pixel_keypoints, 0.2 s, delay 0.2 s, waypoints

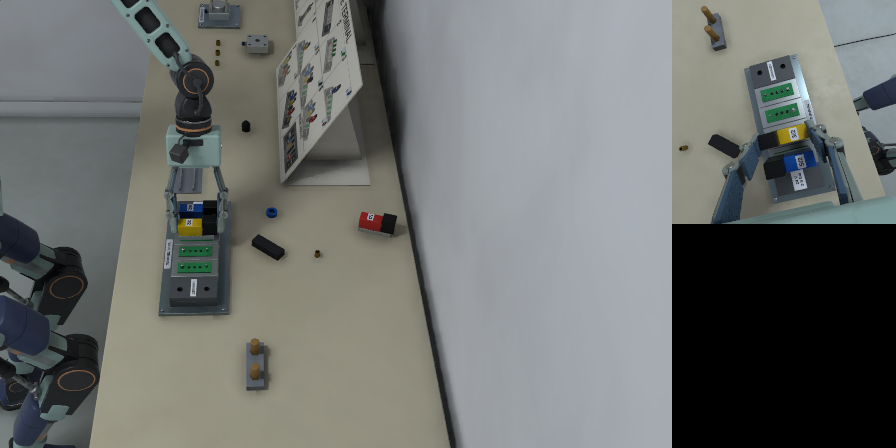R -261 -5 1499, -4 90 44, -99 1 -11, 72. Camera 1157, 7 -70 -71

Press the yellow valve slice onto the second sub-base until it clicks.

R359406499390494500333495500
